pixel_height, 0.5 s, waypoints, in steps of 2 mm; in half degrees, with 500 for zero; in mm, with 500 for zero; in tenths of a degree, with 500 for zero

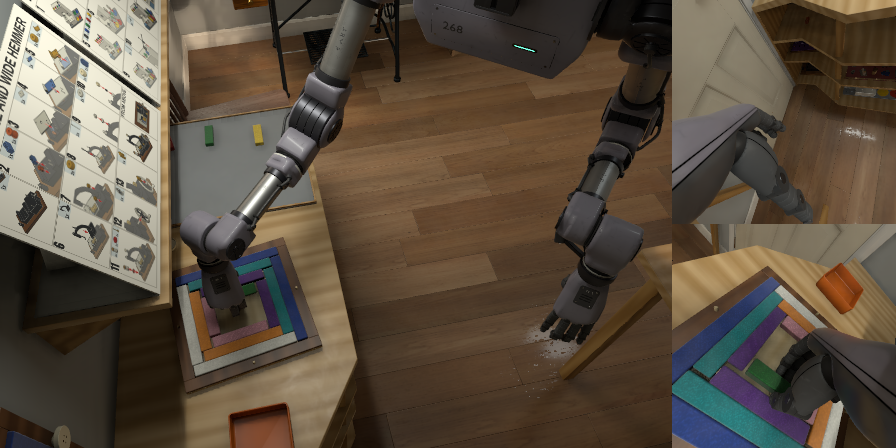R -260 1050 534, -15 94 31, 35 35 -87, 24, tips 15 26 124, 22 66 125, 5 65 125, -12 41 61, -27 39 55. L 434 966 459, 18 92 34, 44 -38 81, 96, tips 15 12 123, 26 -105 124, 5 -106 125, -16 -106 122, -40 -102 103. Base. Camera 1881, -2 82 57, 100 3 0

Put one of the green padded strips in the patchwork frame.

R233293416500500500508t500497500i500504500m500505500r500499502l500499501 L559303458 B500500500
